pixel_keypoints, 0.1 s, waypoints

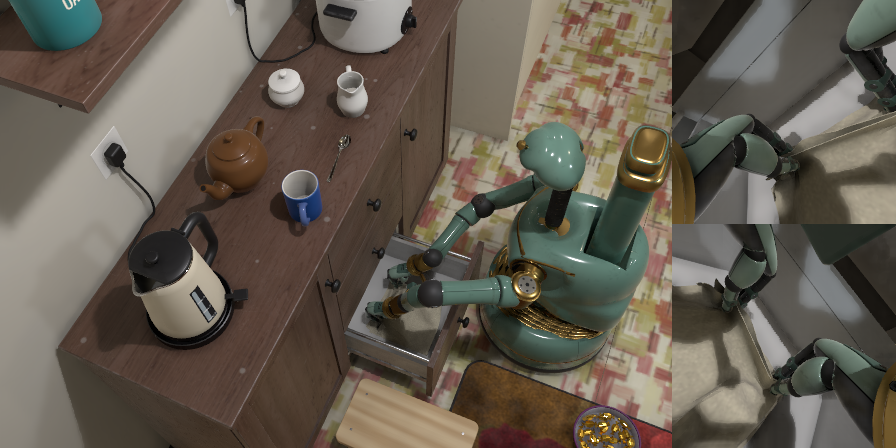R 193 190 2171, 5 53 84, -98 -14 14, 0, tips 11 33 106, 19 40 105, 3 43 106. L 130 286 2119, 11 51 85, 96 15 -22, 0, tips 12 -32 105, 18 -42 106, 3 -39 106. Camera 2068, -10 -54 -84

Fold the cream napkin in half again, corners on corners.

R560561501562589501556588501t503514495i497492497m501496497 L538613501545638500536635501t501486495i499508497m500505498
